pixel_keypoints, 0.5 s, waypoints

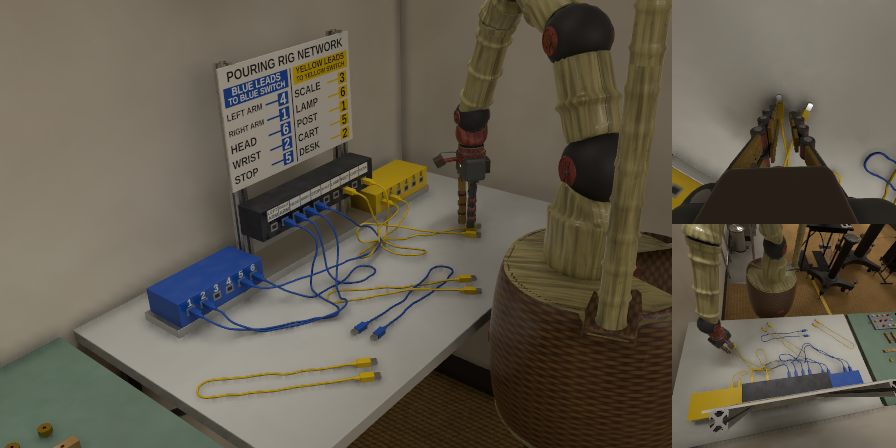R 343 -15 1851, 5 90 44, 13 43 -89, 18. Base. Camera 864, -6 -89 -44

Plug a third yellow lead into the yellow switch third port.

R632429502629488502633497502 B500500500
